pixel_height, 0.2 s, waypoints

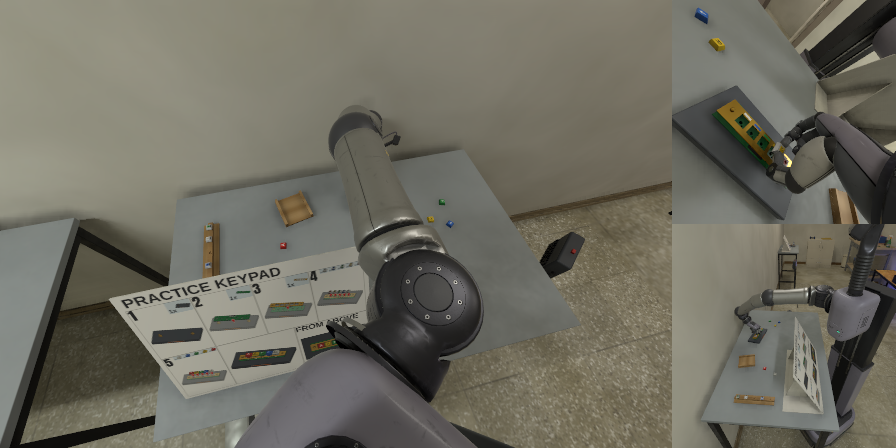R 104 640 486, 0 100 0, 2 0 -100, 4, tips 15 27 90, 15 49 92, 5 37 56, -8 35 49. Base. Head -50 60. Camera 676, 0 86 51, 100 0 0

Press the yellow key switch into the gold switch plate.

R369192035500500500496t500502499i500497499m500500500r500500500 B500500500
